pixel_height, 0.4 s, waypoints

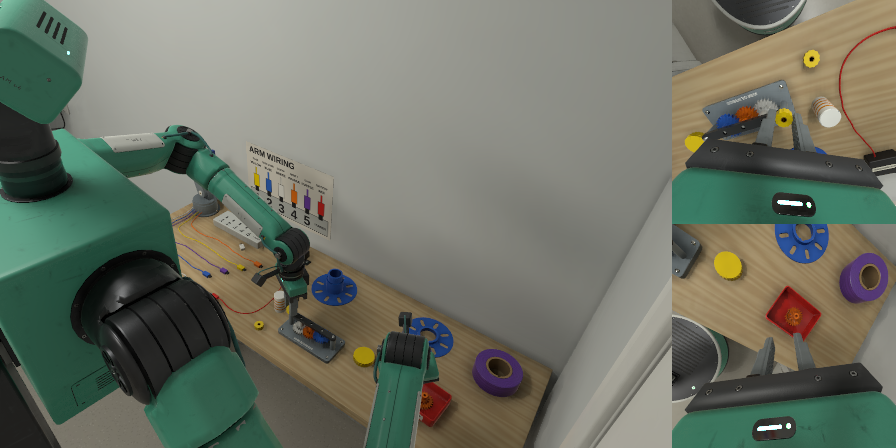R 203 835 584, 22 91 35, 96 -26 6, 29. L -73 894 851, 0 100 0, -43 0 91, 25. Base. Camera 970, 3 59 81, 100 -5 0

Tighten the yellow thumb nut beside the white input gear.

L290306075500500500515 B500500500
